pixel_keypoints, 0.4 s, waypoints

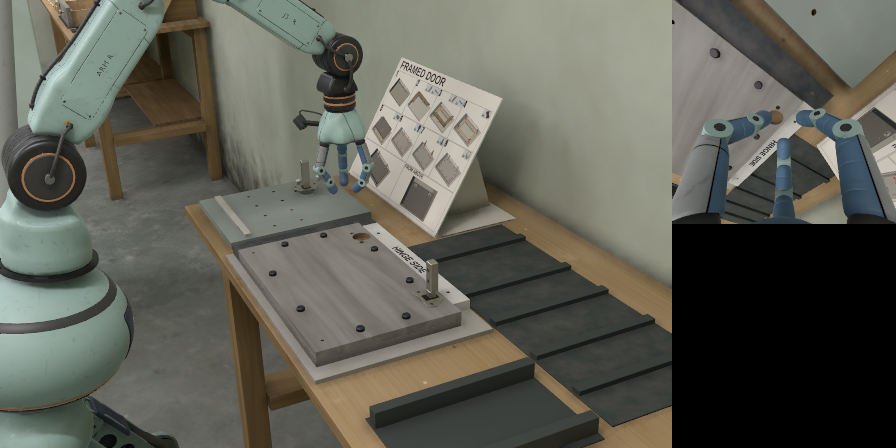R 17 -78 1583, 6 91 40, 85 -26 46, 34, tips 0 -25 147, 22 12 147, -22 12 146. Base. Camera 699, -5 -91 -41

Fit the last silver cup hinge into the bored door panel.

R476321585469405590492402576i500500500m500500500 B500500500
